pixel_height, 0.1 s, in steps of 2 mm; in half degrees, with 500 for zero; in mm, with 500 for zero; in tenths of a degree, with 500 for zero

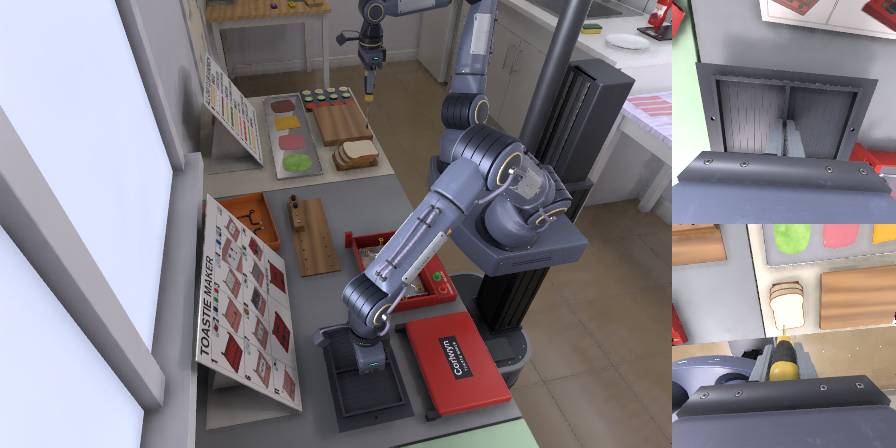R 96 580 1237, 0 100 0, -20 0 98, 29. L 50 804 428, 0 100 0, -21 0 98, 5. Base. Camera 1691, -1 69 73, 100 1 0

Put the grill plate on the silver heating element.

R368085555500500500471 L363357456500500500495 B500500500
